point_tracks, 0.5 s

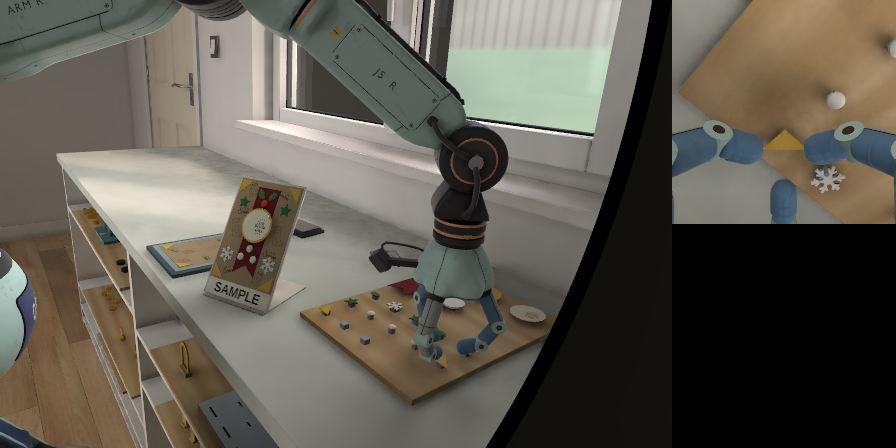R 138 161 617, -4 95 31, 63 -22 75, 30, tips 0 -23 132, 20 11 132, -20 12 132. Base. Camera 373, 4 -95 -31
0: (453.7, 262.3, 0.580)
1: (433.1, 356.9, 0.598)
2: (451.2, 340.7, 0.636)
3: (0.000, -0.023, 0.132)
4: (0.020, 0.011, 0.132)
5: (-0.020, 0.012, 0.132)
base: (0.000, 0.000, 0.000)

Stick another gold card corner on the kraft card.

0: (451.8, 277.9, 0.586)
1: (431.3, 370.9, 0.604)
2: (449.6, 354.2, 0.642)
3: (0.000, -0.024, 0.133)
5: (-0.020, 0.011, 0.133)
